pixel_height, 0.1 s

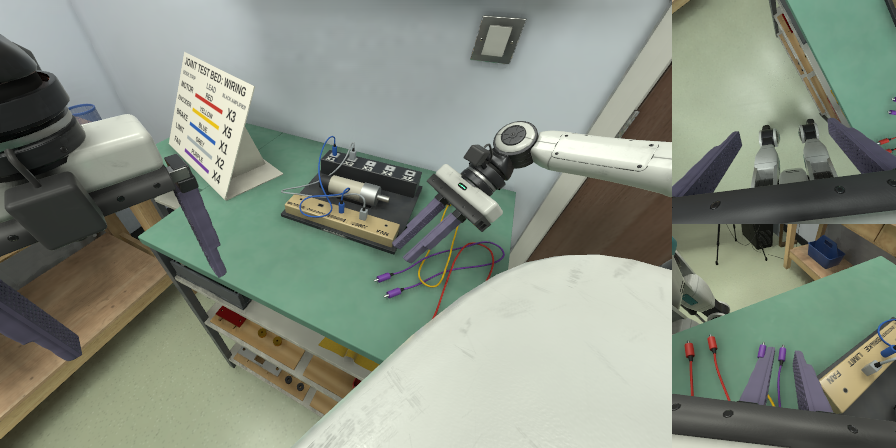R 135 420 366, -65 70 -28, -39 0 92, 28. L -188 254 156, 0 100 0, 76 0 65, 128. Base. Head -40 44. Camera 498, 0 69 72, 100 0 0

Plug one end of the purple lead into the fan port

R401252071500500500500 L148298245 B500500500
